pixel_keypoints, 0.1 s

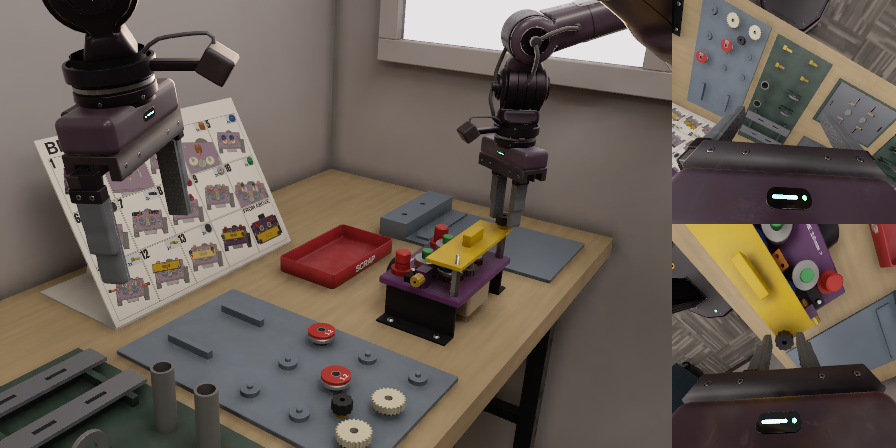R 276 -15 1127, -3 93 38, -43 -35 83, 34. L -162 7 597, 8 88 46, -23 46 -86, 110. Base. Camera 541, 3 -93 -38

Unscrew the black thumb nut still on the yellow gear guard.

R676379501669493498664475502 L283311500
